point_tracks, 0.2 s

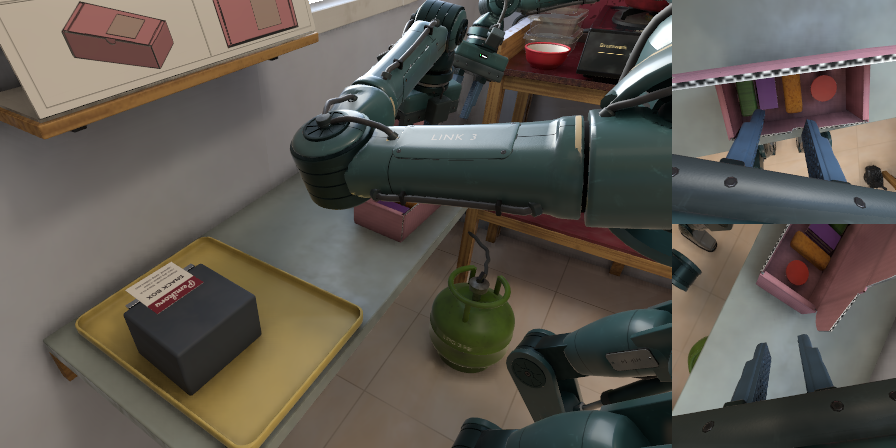R 244 -231 906, -31 91 27, -94 -24 -26, 30. L 133 -126 772, -6 73 68, 85 -31 42, 40. Base. Camera 475, -2 -82 -58
0: (479.3, 48.4, 0.873)
1: (466.3, 112.4, 0.913)
2: (445.0, 105.0, 0.900)
10: (426.0, 84.2, 0.690)
11: (425.5, 145.6, 0.784)
12: (398.2, 154.1, 0.759)
base: (0.000, 0.000, 0.000)

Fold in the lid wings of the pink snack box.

0: (475.8, 44.0, 0.858)
1: (463.1, 109.2, 0.902)
2: (440.5, 101.8, 0.895)
10: (418.0, 82.5, 0.675)
11: (420.9, 146.1, 0.767)
12: (390.5, 153.2, 0.747)
